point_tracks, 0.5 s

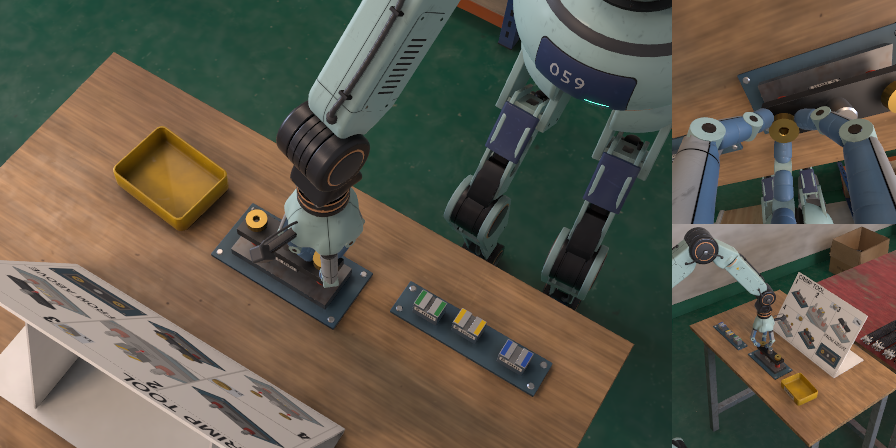R -15 42 1258, -1 49 87, -16 -86 49, 23, tips 0 -20 146, 17 10 146, -18 9 147. Base. Camera 1191, 1 -50 -87
0: (322.5, 208.1, 1.154)
1: (325.5, 272.0, 1.248)
2: (320.2, 241.8, 1.269)
3: (0.000, -0.020, 0.146)
4: (0.017, 0.010, 0.146)
5: (-0.018, 0.009, 0.147)
base: (0.000, 0.000, 0.000)

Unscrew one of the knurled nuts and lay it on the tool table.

0: (322.5, 207.6, 1.154)
1: (333.6, 258.5, 1.257)
2: (311.7, 254.1, 1.260)
3: (0.000, -0.011, 0.142)
4: (0.007, 0.003, 0.141)
5: (-0.004, 0.003, 0.140)
